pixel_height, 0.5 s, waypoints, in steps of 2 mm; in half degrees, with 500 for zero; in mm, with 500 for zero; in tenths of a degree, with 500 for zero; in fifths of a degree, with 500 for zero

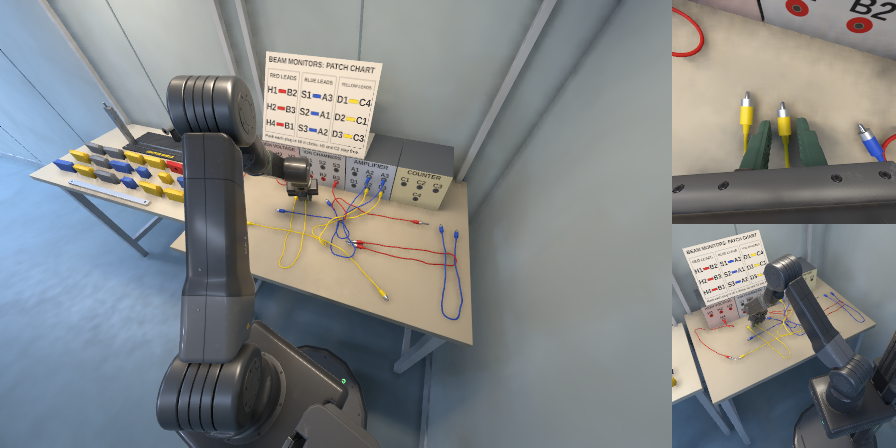R -123 658 688, -2 91 40, 100 0 6, 26. Base. Head -57 50. Camera 1531, 0 77 64, 100 0 0

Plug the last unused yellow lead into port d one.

R305197434500500500474
